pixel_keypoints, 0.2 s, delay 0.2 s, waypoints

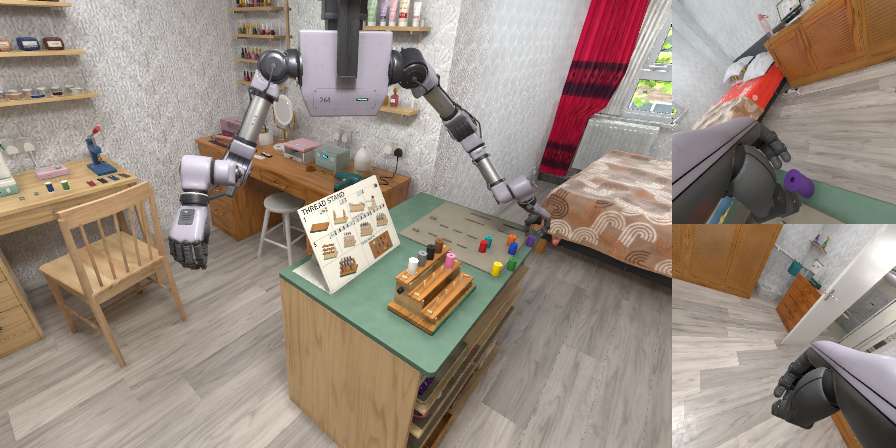R -326 93 843, -1 87 50, -1 50 -87, 3, tips 15 37 125, 21 56 125, 5 55 125, -12 57 122, -30 57 109. L 800 36 1397, -2 87 50, -100 0 -4, 38, tips 15 -20 124, 23 -74 125, 5 -73 125, -11 -40 66, -27 -38 59. Base. Camera 1510, 2 -87 -49

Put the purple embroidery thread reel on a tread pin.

R357491500368550504364561496t500501499i500499500m500501501r499501500l500501500 L703480507688518507699518507t500500500i500500500m500500500r500500500l500500500 B500500500
